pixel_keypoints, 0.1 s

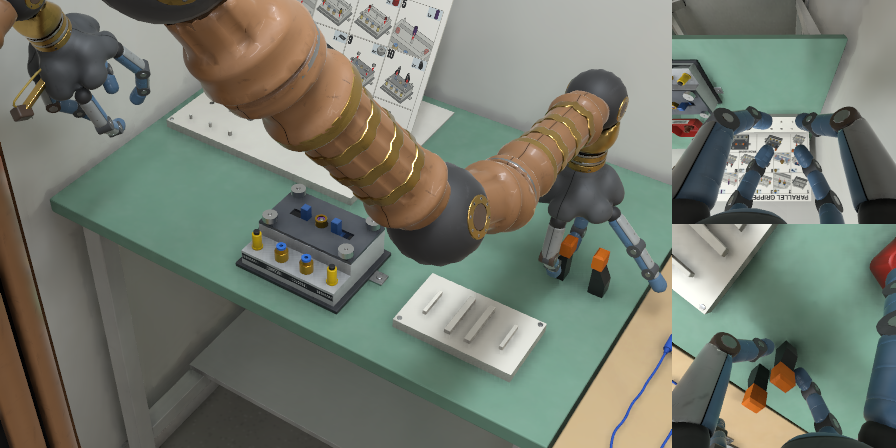R 345 46 1554, -1 75 66, 56 -54 63, 44, tips 0 -32 179, 146 0 158, 0 31 179, -146 0 157. L -335 -181 1541, 26 41 87, -94 33 12, 50, tips 0 35 179, 35 0 179, 0 -35 179, -34 0 179. Base. Camera 1102, 0 -75 -66

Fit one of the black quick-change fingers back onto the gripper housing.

R737453500717559502732529498t500505500i500500500m500496500r501500500 L240253500258330500298308500t500500499i500500500m500500500r500500500 B500500500
